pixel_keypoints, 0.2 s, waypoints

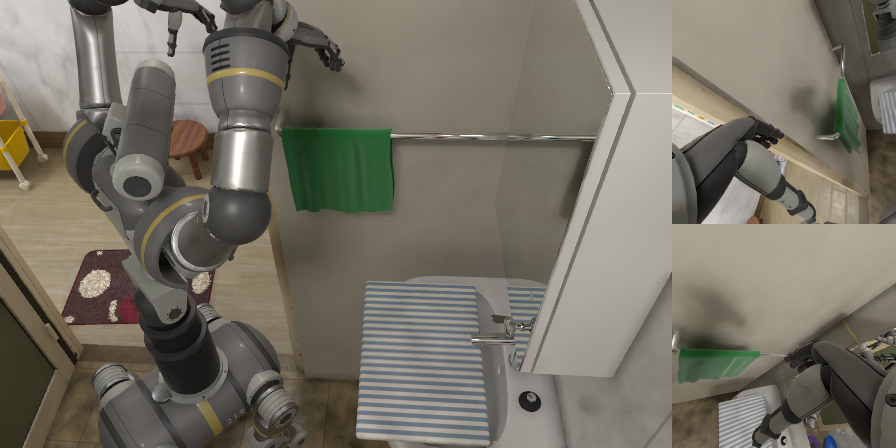R -50 -259 1012, 5 69 72, 77 -49 42, 81, tips 13 -10 103, 18 89 104, 3 90 105, -11 90 102, -24 88 86. L -283 -360 1164, 5 69 72, -77 49 -42, 81, tips 13 10 103, 18 -89 104, 3 -89 105, -11 -90 102, -24 -88 86. Camera 2064, -5 -69 -72

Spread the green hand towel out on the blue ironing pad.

hold
